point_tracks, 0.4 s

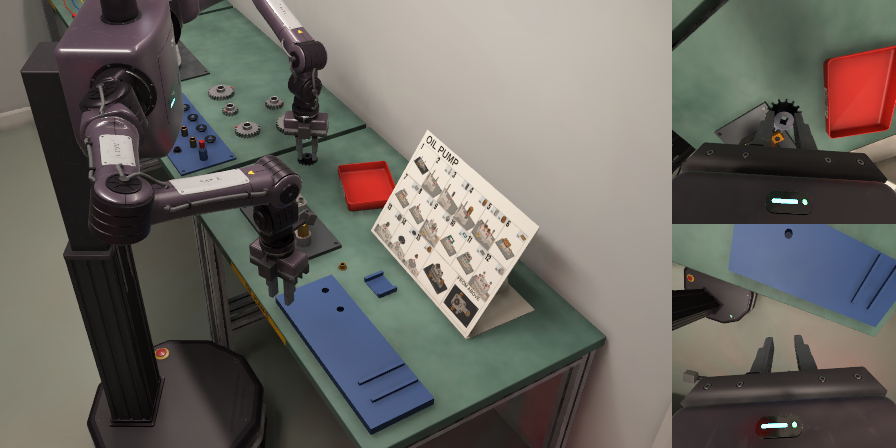R -109 140 1541, 0 77 64, 82 37 -45, 29. L -76 -185 2053, 1 77 64, 99 7 -9, 27. Base. Camera 1256, 0 -77 -63
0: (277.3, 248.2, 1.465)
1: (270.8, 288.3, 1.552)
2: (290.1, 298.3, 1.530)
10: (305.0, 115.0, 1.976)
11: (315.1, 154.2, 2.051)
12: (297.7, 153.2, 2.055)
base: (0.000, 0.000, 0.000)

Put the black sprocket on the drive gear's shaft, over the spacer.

0: (277.1, 248.1, 1.464)
1: (270.6, 288.2, 1.552)
2: (289.9, 298.2, 1.530)
10: (286.5, 118.1, 1.884)
11: (292.1, 159.9, 1.956)
12: (285.0, 157.5, 1.965)
